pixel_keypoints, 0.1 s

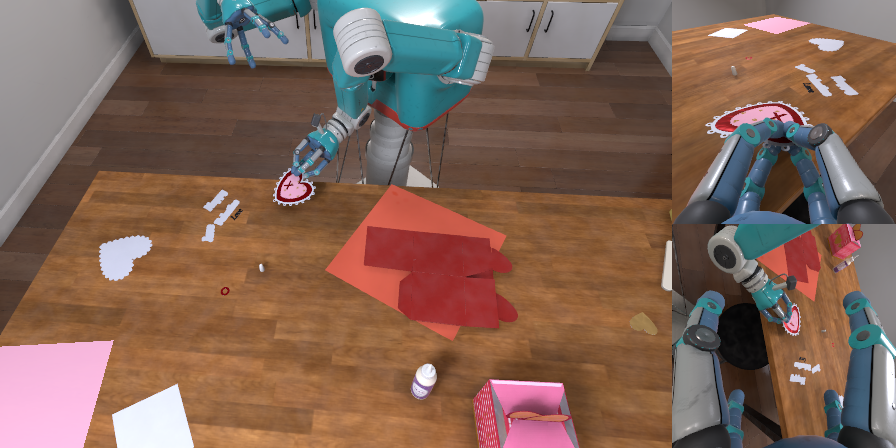R -182 -410 998, 49 87 10, -78 48 -39, 126, tips 0 -73 123, 72 0 123, 0 72 123, -72 0 123. L -95 -129 1047, -66 74 -16, -68 -67 -30, 0, tips 0 6 123, 7 0 123, 0 -7 122, -7 0 122. Camera 811, -3 -61 -79

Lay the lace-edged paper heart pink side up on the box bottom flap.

R396169500448224500395254500 L495372495463421493469429494t500488493i484500490m500515491r515500491
